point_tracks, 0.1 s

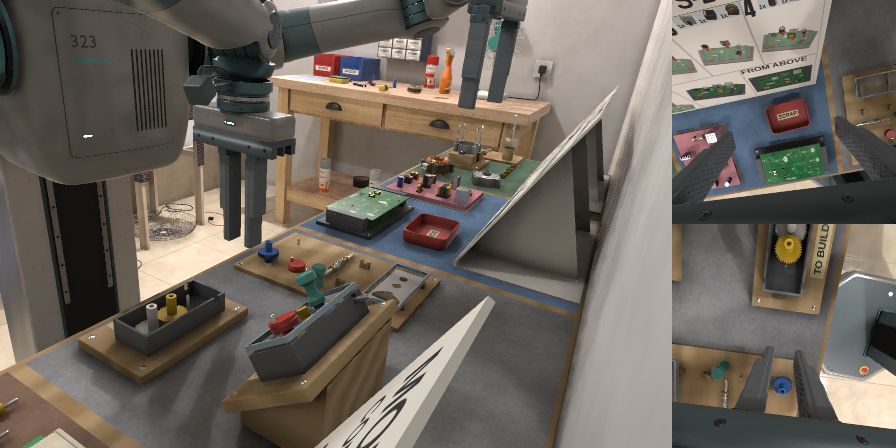R -127 13 640, -8 93 37, -85 -26 46, 26. L 236 -204 762, -8 92 38, -57 27 -78, 128. Camera 342, 8 -92 -38
0: (242.3, 145.0, 0.596)
1: (254.6, 237.0, 0.629)
2: (229.0, 228.1, 0.650)
10: (497.1, 15.7, 0.716)
11: (465.4, 99.7, 0.704)
12: (495.5, 94.1, 0.819)

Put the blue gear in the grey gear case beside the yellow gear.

0: (263.2, 141.5, 0.639)
1: (274.1, 227.6, 0.673)
2: (249.5, 219.6, 0.694)
10: (497.1, 15.7, 0.716)
11: (465.4, 99.8, 0.704)
12: (495.5, 94.1, 0.819)
